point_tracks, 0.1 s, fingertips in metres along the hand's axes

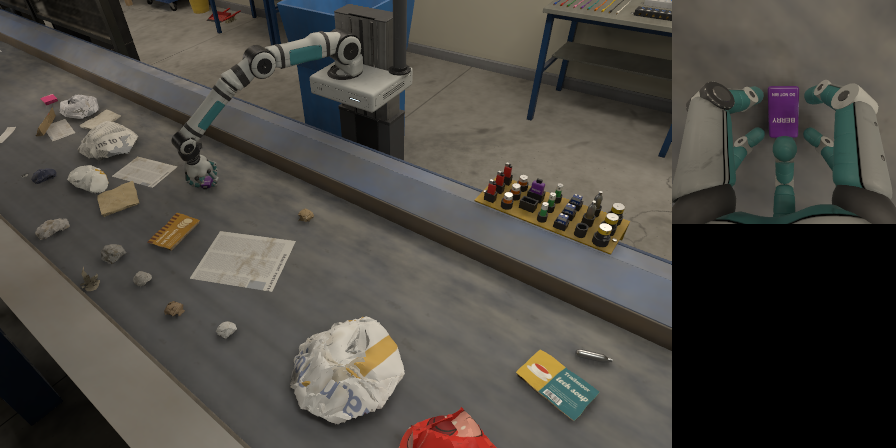R -540 -175 2019, 9 50 86, 59 67 -45, 55, tips 0 -51 147, 48 -15 146, 20 28 146, 13 -17 93, -33 -10 147. Base. Camera 1189, -8 -74 -66
0: (194.8, 163.2, 1.916)
1: (200.4, 175.2, 2.036)
2: (208.9, 186.6, 2.002)
3 thumb: (0.000, -0.051, 0.147)
4 index: (0.048, -0.015, 0.146)
5 middle: (0.020, 0.028, 0.146)
6 ring: (0.013, -0.017, 0.093)
7 little: (-0.033, -0.010, 0.147)
base: (0.000, 0.000, 0.000)

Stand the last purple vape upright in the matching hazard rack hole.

0: (194.9, 163.6, 1.917)
1: (200.4, 175.6, 2.037)
2: (208.9, 186.9, 2.003)
4 index: (0.048, -0.016, 0.146)
6 ring: (0.013, -0.017, 0.094)
7 little: (-0.033, -0.011, 0.147)
